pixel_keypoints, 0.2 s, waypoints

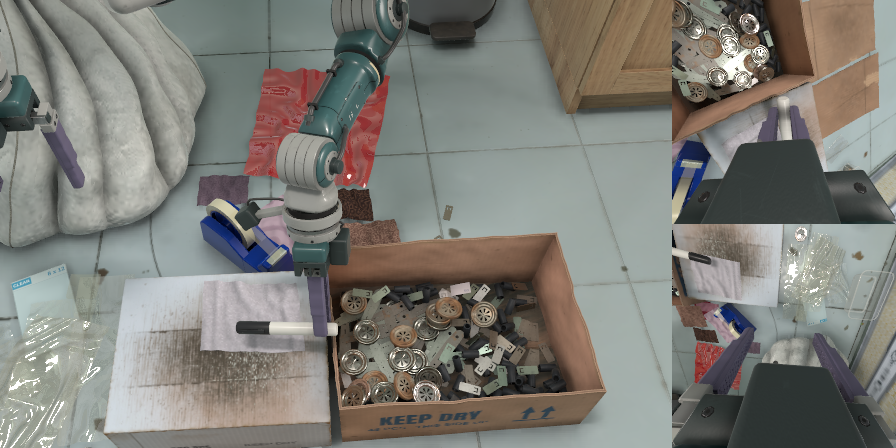R -337 -51 740, 1 55 84, -100 6 -3, 80. L -18 125 859, 6 86 52, -14 52 -84, 15. Camera 986, -1 -55 -84

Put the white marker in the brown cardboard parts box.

R153319501245427501156434500 L517497518522622521527602515
